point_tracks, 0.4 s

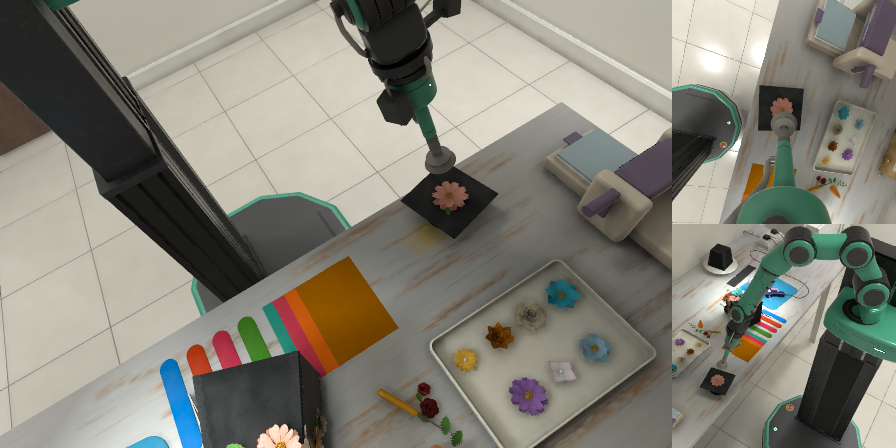R 151 -90 594, 42 50 76, 72 33 -61, 40. Camera 617, -17 -52 -84
0: (417.0, 100.3, 0.503)
1: (421.6, 155.7, 0.613)
2: (457.9, 165.6, 0.576)

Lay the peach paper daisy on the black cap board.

0: (405.7, 88.7, 0.496)
1: (417.5, 148.5, 0.602)
2: (453.4, 156.4, 0.563)
